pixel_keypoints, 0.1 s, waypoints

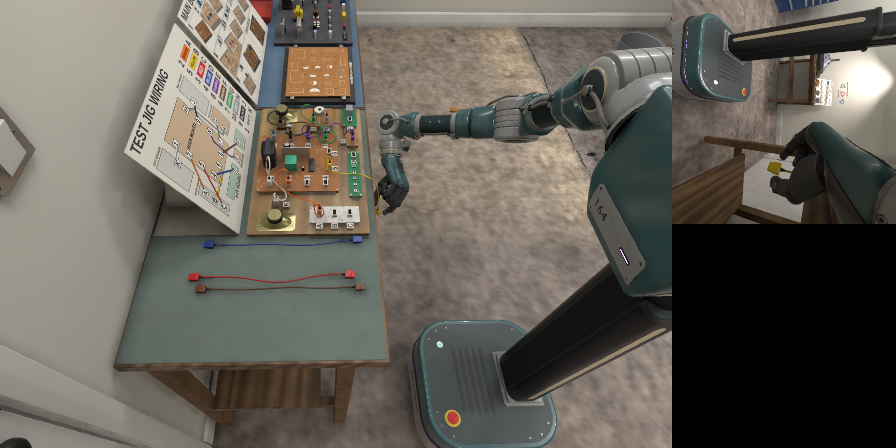R 125 -50 1114, -54 80 27, 65 60 -47, 15, tips 15 26 125, 15 68 126, 6 43 74, -10 40 66, -22 39 59. Base. Camera 1550, 1 -57 -82

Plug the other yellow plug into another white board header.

R569419501538467502549480499t500499500i500501500m500501500r500500500l500500500 B500500500
